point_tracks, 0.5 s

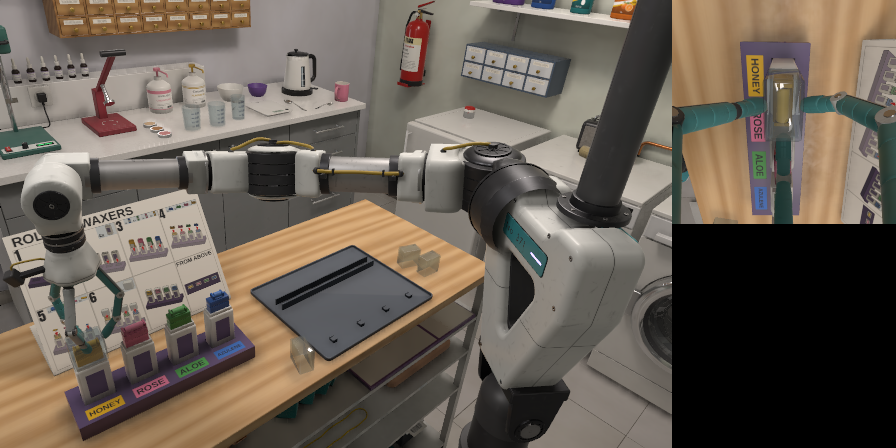R -442 206 882, -6 86 51, -17 -51 84, 34, tips 0 -25 198, 21 11 199, -19 11 198. Base. Camera 811, 6 -87 -49
0: (76.0, 284.1, 0.821)
1: (86.1, 348.0, 0.859)
2: (93.8, 326.7, 0.905)
3: (0.000, -0.025, 0.198)
4: (0.021, 0.011, 0.199)
5: (-0.019, 0.011, 0.198)
base: (0.000, 0.000, 0.000)

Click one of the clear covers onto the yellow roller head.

0: (76.2, 285.7, 0.822)
1: (87.3, 346.3, 0.866)
2: (92.9, 330.9, 0.900)
3: (0.001, -0.007, 0.193)
4: (-0.002, -0.007, 0.189)
5: (-0.002, 0.000, 0.192)
